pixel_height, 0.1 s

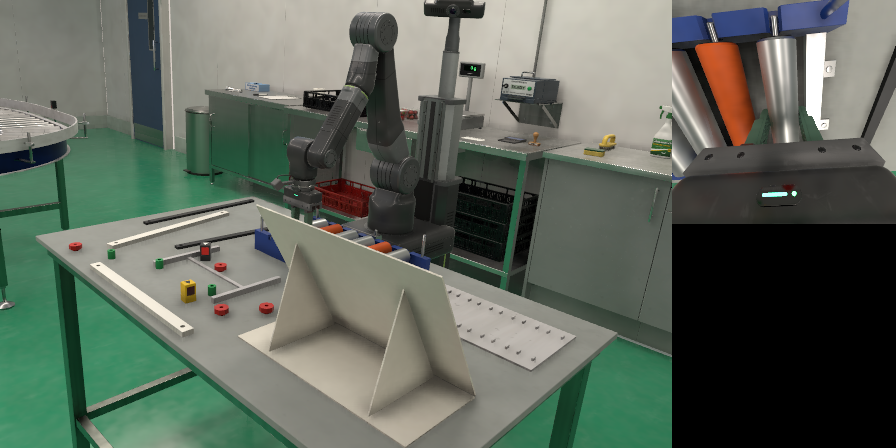R -68 520 1514, 0 100 0, -70 0 71, 39. Base. Camera 569, 2 31 95, 100 -6 0

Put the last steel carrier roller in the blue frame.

R300230047500500500515 B500500500
